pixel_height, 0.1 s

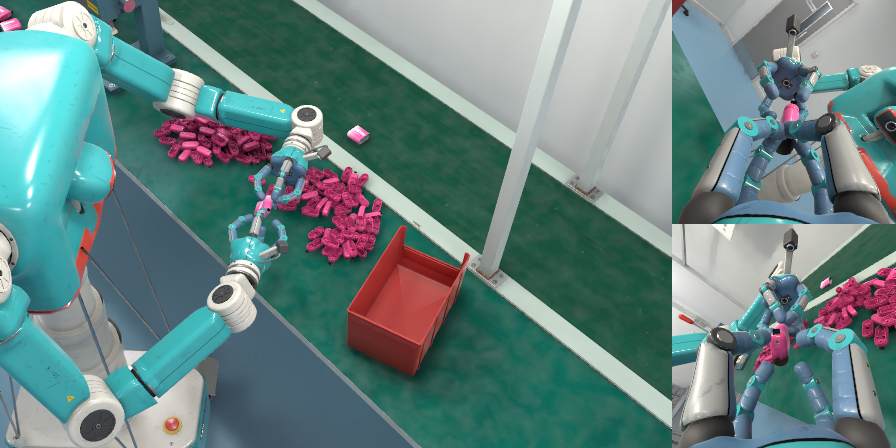R -102 1217 1003, 19 8 98, -8 99 -7, 37, tips 0 -26 121, 25 0 120, 0 25 121, -24 0 120. L -82 1217 1059, -29 2 -96, 16 -98 -7, 5, tips 0 6 117, 3 0 116, 0 -13 121, -22 0 122. Camera 1376, 3 77 63, 100 -3 0

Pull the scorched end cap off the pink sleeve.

R261219160488491494508t500497502i504500503m500504503r496500503 L273199159500500500495t500495496i488500491m490513492r535509473
